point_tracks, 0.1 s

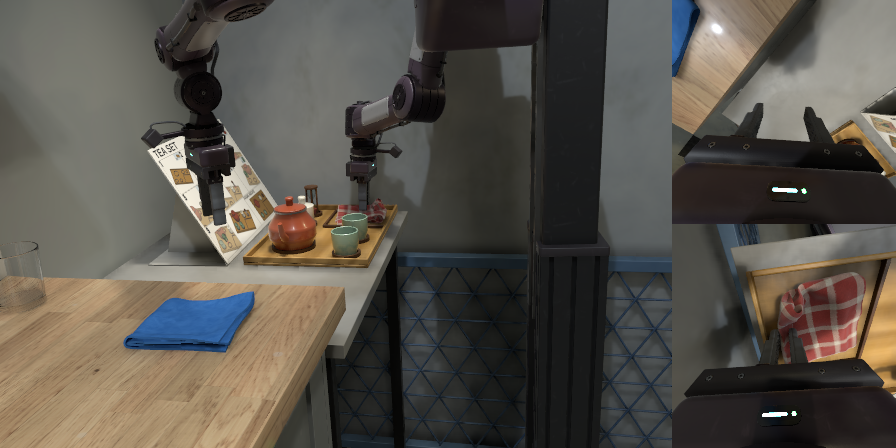R 74 -50 1770, 2 97 24, -27 24 -93, 14. L -211 -19 1157, 7 95 30, -44 -24 87, 59. Base. Camera 515, -7 -95 -30
0: (362.8, 158.8, 1.741)
1: (364.6, 202.7, 1.786)
2: (361.6, 205.4, 1.754)
10: (203.7, 143.6, 1.121)
11: (206.6, 207.2, 1.192)
12: (219.4, 217.5, 1.123)
base: (0.000, 0.000, 0.000)

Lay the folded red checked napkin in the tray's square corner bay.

0: (362.8, 157.0, 1.741)
1: (364.6, 200.8, 1.786)
2: (361.6, 203.6, 1.754)
10: (203.7, 143.6, 1.121)
11: (206.6, 207.1, 1.191)
12: (219.4, 217.5, 1.123)
